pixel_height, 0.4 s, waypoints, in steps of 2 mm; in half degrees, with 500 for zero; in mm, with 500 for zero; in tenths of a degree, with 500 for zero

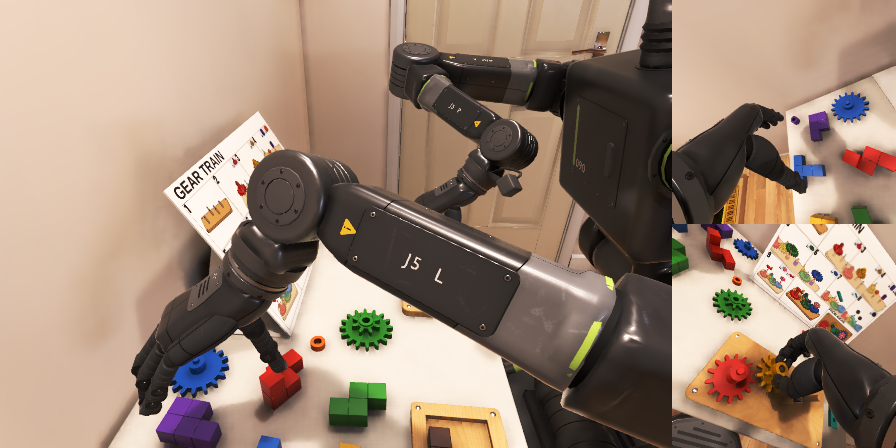R 160 412 603, -2 100 -1, -99 -1 13, 15, tips 15 32 124, 24 62 125, 6 62 125, -10 43 56, -22 42 51. L -134 331 274, 0 100 0, 99 0 16, 96, tips 15 12 123, 21 -106 124, 4 -106 125, -13 -107 122, -28 -104 102. Base. Camera 1235, -2 50 86, 100 4 0

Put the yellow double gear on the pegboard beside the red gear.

R430253406500500500485t501515495i498490497m500494498r500500500l500500500 B500500500
